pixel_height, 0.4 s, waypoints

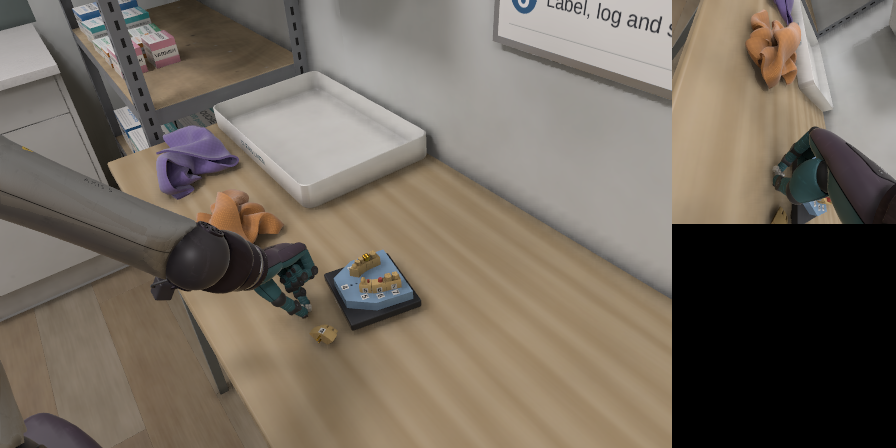R -120 587 584, 42 91 -5, 12 0 99, 0, tips 15 36 124, 16 57 126, 7 45 63, -10 42 56, -22 41 51. Camera 604, -7 60 79, 99 12 0

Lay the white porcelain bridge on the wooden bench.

R301303016500500500513t500491500i499509500m500499507r500498504l500499503
